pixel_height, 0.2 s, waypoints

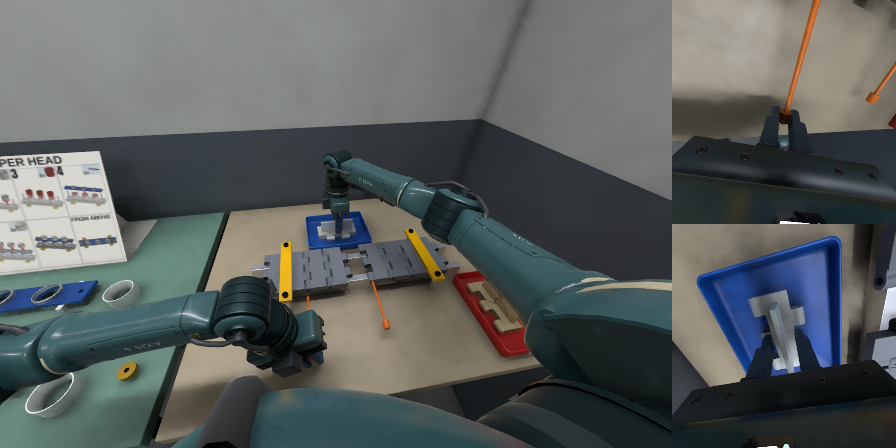R 4 455 536, 0 100 0, 17 0 -99, 30. L -43 452 158, 34 94 5, 93 -34 15, 14. Base. Camera 493, 0 64 77, 100 0 0

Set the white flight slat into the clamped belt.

R336225038500500500470 L312357041500500500486
